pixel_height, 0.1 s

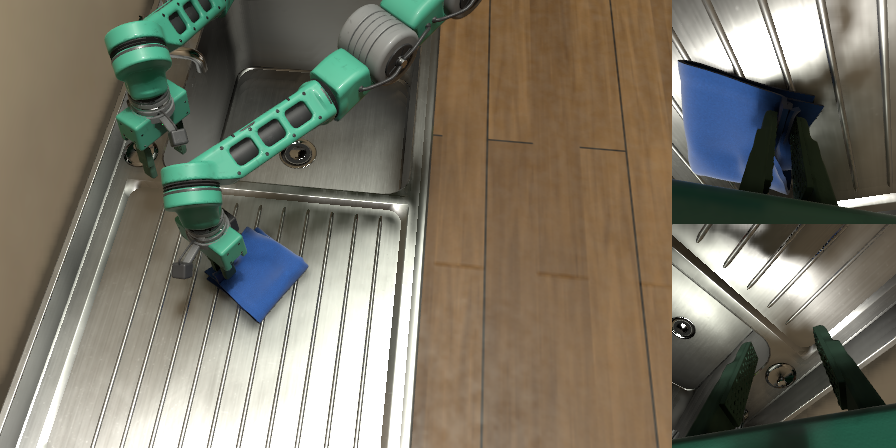R -316 987 737, -5 100 -7, -60 -9 -79, 59. L -215 1089 573, 5 100 -4, -75 7 65, 16. Base. Camera 1113, -2 85 52, 100 2 0

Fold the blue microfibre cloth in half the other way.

R165160126 L222268030500500500530 B500500500
